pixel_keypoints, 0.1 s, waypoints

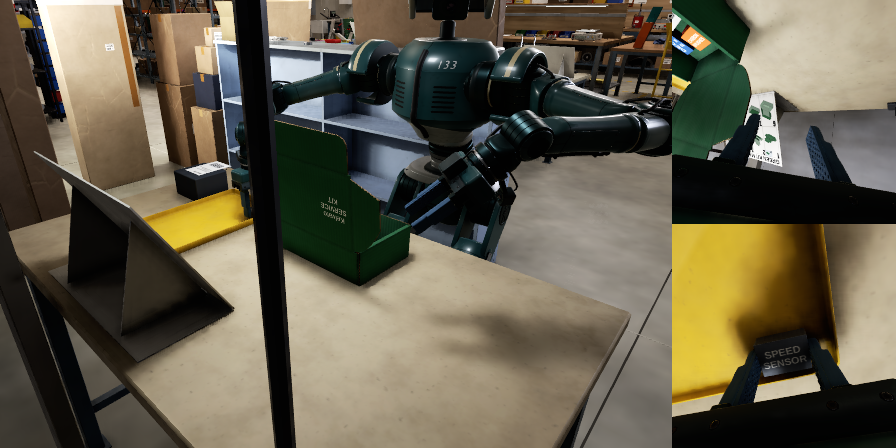R -216 -41 1252, 1 90 43, 70 -31 64, 53. L 135 -13 765, -76 59 28, 4 47 -88, 55. Base. Camera 527, -1 -90 -43

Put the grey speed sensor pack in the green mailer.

R417409496411476499429467494 L641420500585502500576473500 B500500500
